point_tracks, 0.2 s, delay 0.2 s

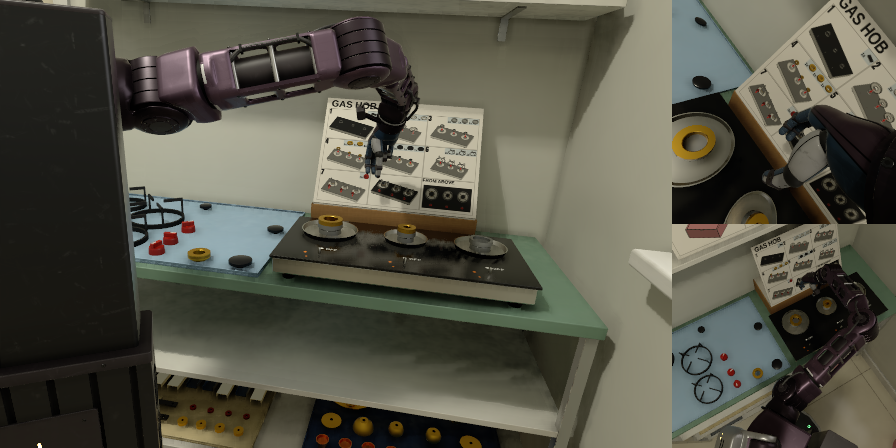R 91 -126 1023, -8 97 24, -16 -25 96, 52, tips 12 7 104, 20 71 105, 5 71 105, -8 34 55, -18 33 50. Base. Camera 417, 6 -94 -33
0: (378.1, 118.3, 0.994)
1: (376.9, 172.2, 0.989)
2: (369.6, 168.2, 1.057)
3: (0.012, 0.007, 0.104)
4: (0.020, 0.071, 0.105)
5: (0.005, 0.071, 0.105)
6: (-0.008, 0.034, 0.055)
7: (-0.018, 0.033, 0.050)
base: (0.000, 0.000, 0.000)

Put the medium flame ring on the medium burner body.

0: (300.1, 124.4, 1.056)
1: (310.8, 173.6, 1.046)
2: (293.8, 173.5, 1.100)
5: (0.005, 0.072, 0.105)
6: (-0.008, 0.034, 0.054)
